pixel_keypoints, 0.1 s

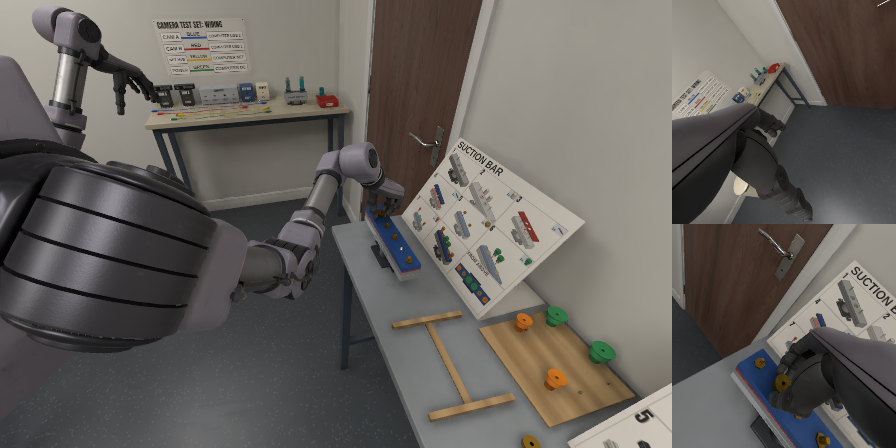R 130 -34 884, -1 79 61, 82 -34 45, 24, tips 16 26 125, 22 66 125, 5 64 125, -12 43 56, -28 40 51. L -557 -338 873, -1 79 62, -35 58 -74, 96, tips 15 12 123, 26 -105 124, 5 -106 125, -16 -106 122, -40 -102 103. Base. Camera 623, 1 -79 -62

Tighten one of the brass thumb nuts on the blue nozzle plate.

R549425499541488490548474509t499496499i500505501m500508500r500499504l501499503 L285250500 B500500500
